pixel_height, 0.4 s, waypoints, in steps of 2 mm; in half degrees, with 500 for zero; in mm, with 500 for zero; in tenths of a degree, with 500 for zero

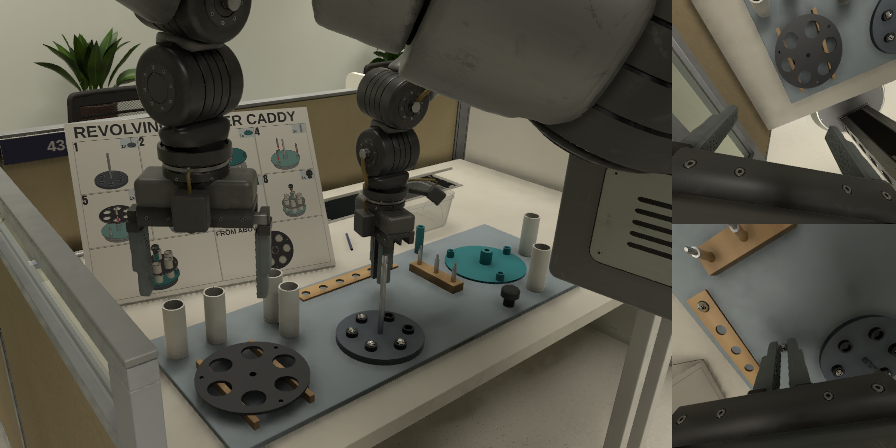R 84 466 888, 0 100 0, 43 0 -90, 11. L -129 313 567, 0 100 0, 100 0 0, 110. Base. Camera 1268, 1 39 92, 100 -3 0

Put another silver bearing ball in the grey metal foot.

R387294403500465500497 L203282477 B500500500
